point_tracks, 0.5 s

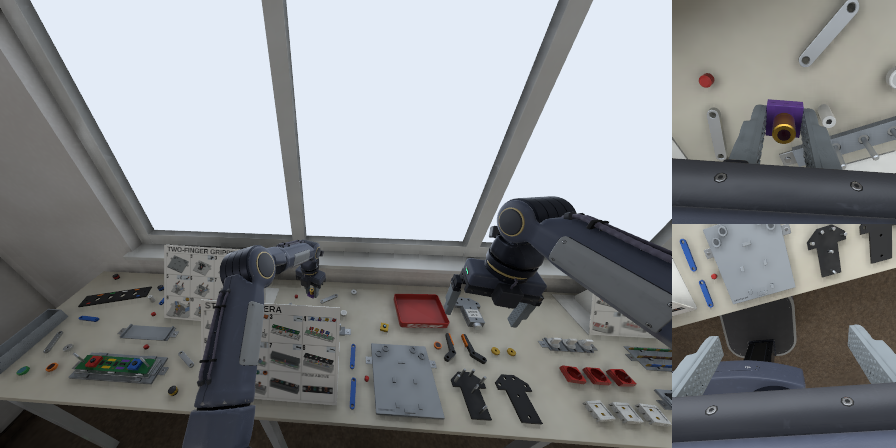R 293 181 454, 0 84 55, 97 13 -20, 110. L -97 280 916, 0 84 55, 88 26 -40, 29. Base. Camera 830, 0 -83 -55
0: (504.1, 269.6, 0.388)
1: (445.2, 305.9, 0.466)
2: (515.9, 319.2, 0.441)
10: (309.2, 270.3, 0.850)
11: (316.3, 293.7, 0.906)
12: (306.2, 289.1, 0.926)
base: (0.000, 0.000, 0.000)

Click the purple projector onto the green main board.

0: (506.8, 270.0, 0.388)
1: (447.4, 306.0, 0.467)
2: (517.9, 319.5, 0.442)
10: (310.5, 270.2, 0.850)
11: (314.3, 292.3, 0.912)
12: (310.1, 290.3, 0.920)
base: (-0.001, 0.008, 0.012)
